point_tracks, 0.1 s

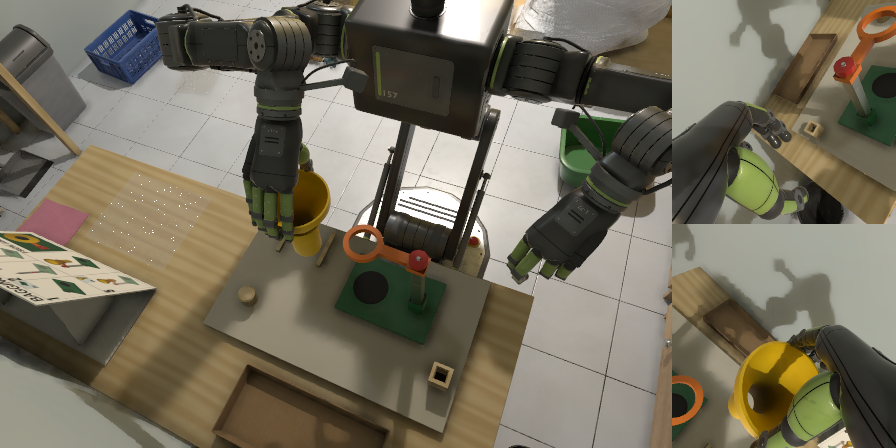R -59 -34 696, 12 52 85, -25 84 -48, 96, tips 16 -15 122, 21 107 123, 4 105 126, -13 102 122, -28 100 105. L 300 51 691, 12 51 85, 81 -54 21, 53, tips 15 -13 124, 23 -80 126, 7 -81 125, -10 -40 66, -22 -39 60. Base. Camera 947, -12 -51 -85
0: (277.5, 148.6, 0.594)
1: (306.4, 170.2, 0.723)
2: (284.0, 233.4, 0.668)
3: (0.016, -0.015, 0.122)
4: (0.021, 0.107, 0.123)
5: (0.004, 0.105, 0.126)
6: (-0.013, 0.102, 0.122)
7: (-0.028, 0.100, 0.105)
10: (559.2, 214.7, 0.588)
11: (553.0, 243.3, 0.698)
12: (517.9, 270.6, 0.683)
13: (0.015, -0.013, 0.124)
14: (0.023, -0.080, 0.126)
15: (0.007, -0.081, 0.125)
16: (-0.010, -0.040, 0.066)
17: (-0.022, -0.039, 0.060)
base: (0.000, 0.000, 0.000)

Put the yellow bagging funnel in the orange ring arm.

0: (316.0, 146.5, 0.592)
1: (338.2, 169.4, 0.720)
2: (319.4, 230.0, 0.668)
3: (0.013, -0.006, 0.124)
4: (0.021, 0.101, 0.125)
5: (0.005, 0.096, 0.127)
6: (-0.012, 0.097, 0.122)
7: (-0.028, 0.101, 0.105)
10: (559.3, 214.6, 0.589)
11: (553.1, 243.3, 0.698)
12: (518.0, 270.5, 0.683)
13: (0.015, -0.012, 0.124)
17: (-0.021, -0.039, 0.060)
